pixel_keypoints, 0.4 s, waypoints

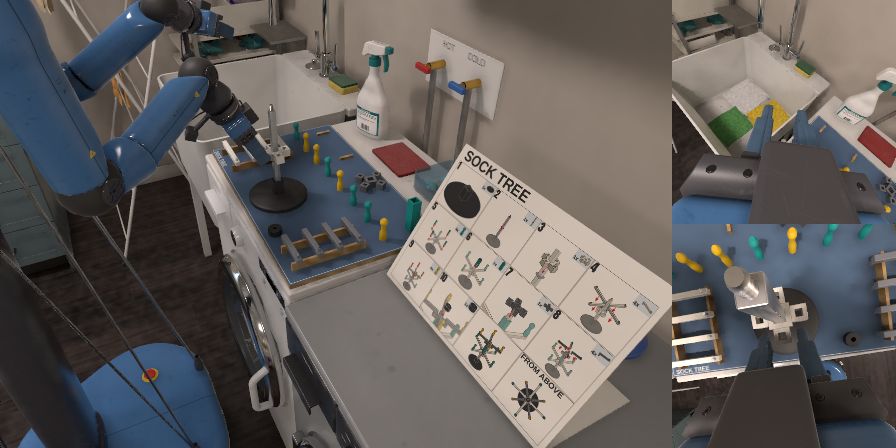R -170 -156 1139, 42 56 71, 45 55 -70, 33. L -275 -467 1239, 36 -13 92, 91 25 -32, 28. Base. Camera 1570, 0 -79 -62

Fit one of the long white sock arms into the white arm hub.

R391322481418373483427389482 L357197501395223502379215501 B500500500
